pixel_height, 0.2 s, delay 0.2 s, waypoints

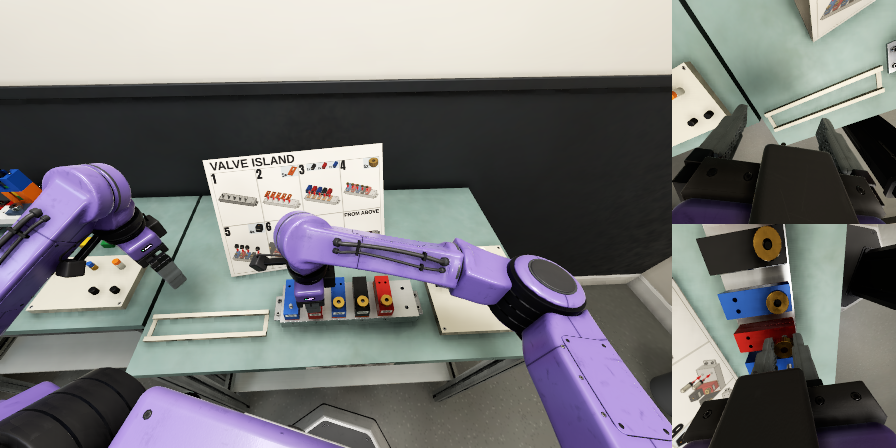R -48 514 238, 0 100 -1, 8 -1 -100, 24. L -359 459 282, 0 100 0, 84 0 -54, 92. Base. Head 14 49. Camera 607, 0 75 66, 100 0 0

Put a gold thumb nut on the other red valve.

R312302083501501500490 L161267147499499500500 B500500500 E499500
